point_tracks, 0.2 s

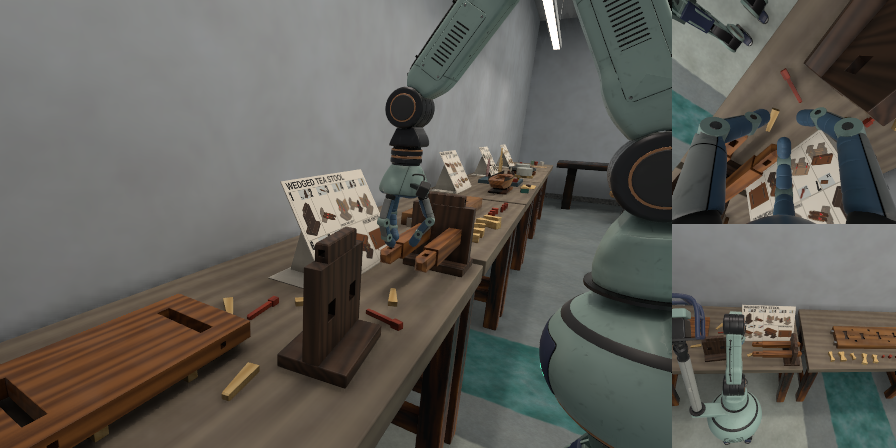R 129 29 768, -4 97 25, -95 -11 30, 35, tips 0 -27 146, 22 12 146, -21 13 146. Base. Camera 399, 4 -97 -25
0: (403.5, 178.1, 0.737)
1: (412.4, 238.8, 0.760)
2: (385.3, 235.5, 0.776)
3: (0.000, -0.027, 0.146)
4: (0.022, 0.012, 0.146)
5: (-0.021, 0.013, 0.146)
base: (0.000, 0.000, 0.000)

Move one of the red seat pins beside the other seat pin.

0: (401.5, 196.3, 0.746)
1: (407.2, 255.5, 0.770)
2: (386.2, 252.6, 0.783)
3: (0.000, -0.028, 0.147)
4: (0.024, 0.013, 0.147)
5: (-0.023, 0.014, 0.147)
